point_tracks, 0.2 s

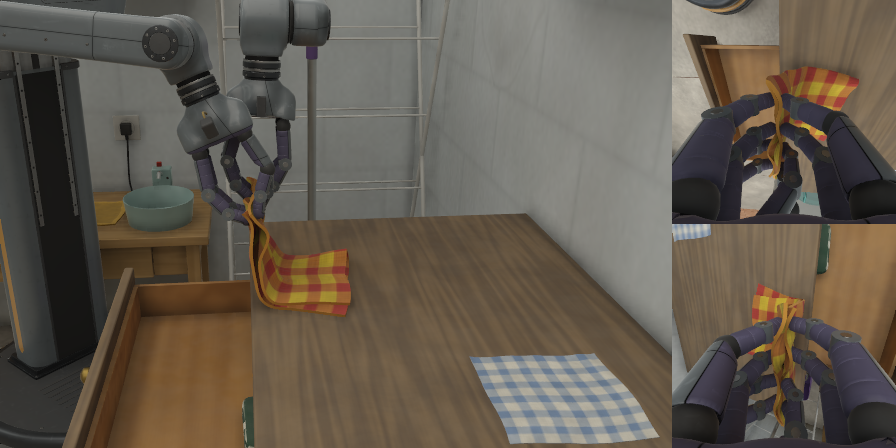R -129 -24 1087, 38 90 22, -92 40 -3, 2, tips 22 -7 176, 22 14 176, -22 11 176, -22 -10 176. L -128 -59 1168, -6 96 29, 99 2 13, 2, tips 22 2 176, 22 -19 177, -22 -18 177, -22 4 177. Camera 1314, 1 -93 -38
0: (218.0, 135.2, 1.060)
1: (257.6, 204.7, 1.087)
2: (244.5, 210.4, 1.087)
3: (0.022, -0.007, 0.176)
4: (0.022, 0.014, 0.176)
5: (-0.022, 0.011, 0.176)
6: (-0.022, -0.010, 0.176)
10: (259.3, 114.1, 1.133)
11: (264.0, 187.3, 1.169)
12: (250.7, 186.9, 1.166)
13: (0.022, 0.002, 0.176)
14: (0.022, -0.019, 0.177)
15: (-0.022, -0.018, 0.177)
16: (-0.022, 0.004, 0.177)

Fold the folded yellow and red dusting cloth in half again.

0: (218.8, 129.6, 1.055)
1: (263.9, 196.2, 1.083)
2: (252.4, 202.5, 1.083)
3: (0.022, 0.027, 0.154)
4: (0.022, -0.035, 0.143)
5: (-0.022, -0.038, 0.142)
6: (-0.022, 0.037, 0.142)
10: (267.2, 106.2, 1.130)
11: (270.6, 179.7, 1.166)
12: (258.4, 179.3, 1.163)
13: (0.023, -0.014, 0.167)
14: (0.022, 0.007, 0.165)
15: (-0.022, 0.010, 0.165)
16: (-0.022, -0.022, 0.163)
